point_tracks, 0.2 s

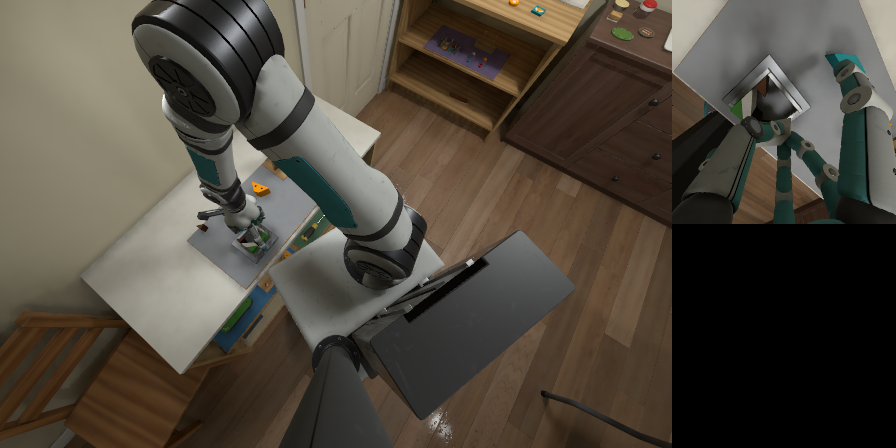R -270 -2 852, -2 35 94, 64 -71 28, 7, tips 0 -13 146, 89 -29 145, 5 7 146, -8 11 147, -89 -29 145. Camera 895, 0 -36 -93
0: (237.8, 207.2, 0.739)
1: (246.5, 225.5, 0.848)
2: (252.9, 219.3, 0.856)
3: (0.000, -0.013, 0.146)
4: (0.089, -0.029, 0.145)
5: (0.005, 0.007, 0.146)
6: (-0.008, 0.011, 0.147)
7: (-0.089, -0.029, 0.145)

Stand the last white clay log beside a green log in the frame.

0: (237.7, 206.8, 0.742)
1: (247.5, 224.9, 0.851)
2: (252.2, 220.5, 0.856)
3: (0.000, -0.005, 0.142)
5: (0.001, 0.002, 0.142)
6: (-0.004, 0.003, 0.142)
